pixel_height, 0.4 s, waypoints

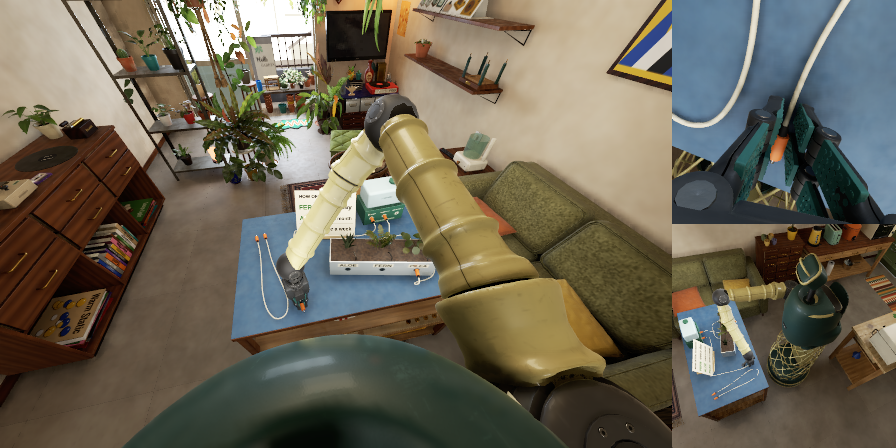R -136 833 359, 3 100 -6, 92 0 40, 14. Base. Head -11 48. Camera 852, 0 74 67, 100 0 0

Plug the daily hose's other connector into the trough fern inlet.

R305309045503520501486 B500500500 E500500
